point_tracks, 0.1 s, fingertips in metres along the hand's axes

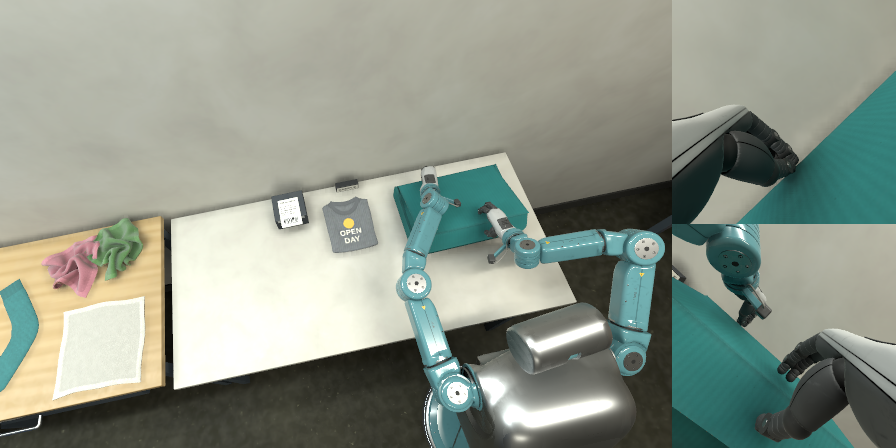R 500 -9 1301, -4 3 100, -22 -97 2, 55, tips 15 10 124, 21 80 125, 4 80 126. L 339 -163 1444, 8 4 100, 8 100 -4, 0, tips 15 -49 122, 21 -55 127, 4 -51 126. Base. Camera 1344, -5 -42 -90
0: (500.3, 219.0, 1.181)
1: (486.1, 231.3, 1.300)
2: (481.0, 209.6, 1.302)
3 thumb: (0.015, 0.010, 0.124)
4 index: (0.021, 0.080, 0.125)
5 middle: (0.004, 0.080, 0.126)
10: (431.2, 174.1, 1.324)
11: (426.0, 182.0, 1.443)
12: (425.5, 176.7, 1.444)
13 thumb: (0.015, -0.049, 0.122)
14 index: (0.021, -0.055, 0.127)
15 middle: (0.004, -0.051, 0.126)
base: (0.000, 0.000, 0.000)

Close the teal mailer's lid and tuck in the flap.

0: (499.4, 218.2, 1.186)
1: (484.4, 227.6, 1.306)
2: (480.5, 210.3, 1.306)
3 thumb: (0.015, 0.016, 0.125)
10: (430.7, 174.8, 1.333)
11: (425.4, 183.0, 1.452)
12: (424.9, 177.8, 1.453)
13 thumb: (0.016, -0.048, 0.123)
14 index: (0.020, -0.047, 0.124)
15 middle: (0.004, -0.047, 0.124)
